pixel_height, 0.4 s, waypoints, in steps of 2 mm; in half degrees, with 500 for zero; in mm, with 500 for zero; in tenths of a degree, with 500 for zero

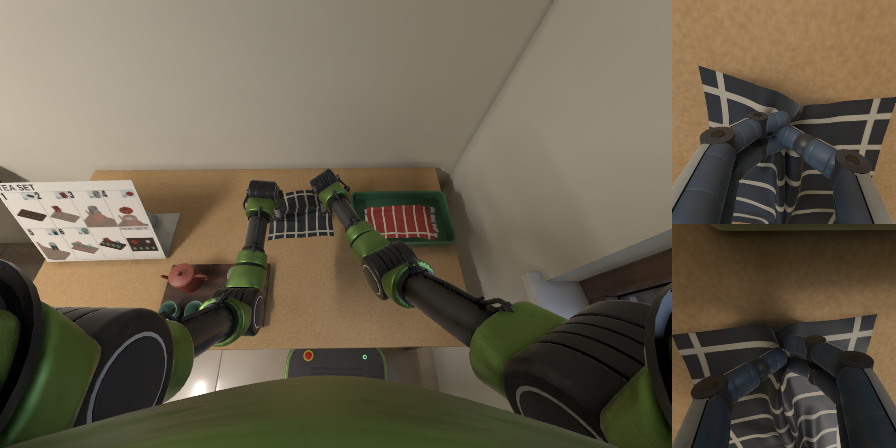R -36 859 542, 0 100 -5, 9 -5 -99, 0, tips 0 -6 141, 12 8 144, -12 10 144. L -223 859 516, 0 100 -3, -14 3 99, 0, tips 0 2 140, 12 -4 143, -12 -3 143. Base. Camera 1655, 0 88 48, 100 0 0

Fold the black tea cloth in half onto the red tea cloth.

R326205407500500500500t500519490i500483492m500482492 L275211407500500500500t500483489i500516491m500515492 B500500500
